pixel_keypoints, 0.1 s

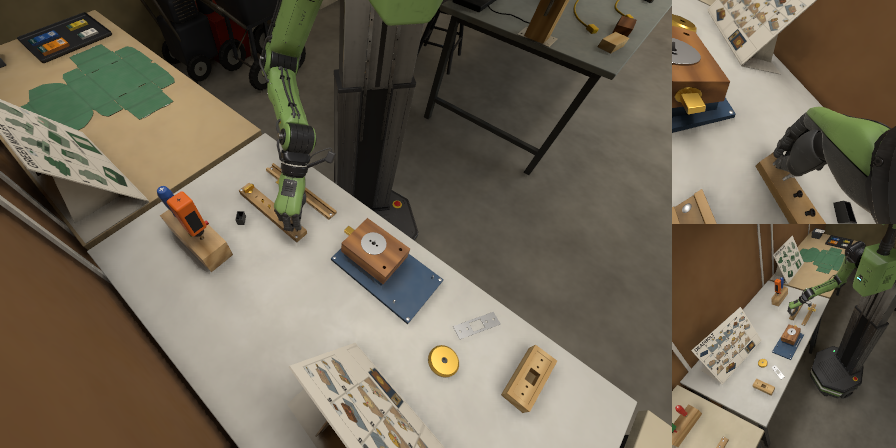R -104 -2 899, -2 59 81, -25 78 -57, 0, tips 15 42 124, 24 54 126, 6 55 125, -10 41 57. Base. Camera 806, 1 -54 -84

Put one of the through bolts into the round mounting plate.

R456452496461492497459501496t500506498i499498499m500497499r500500500 B500500500
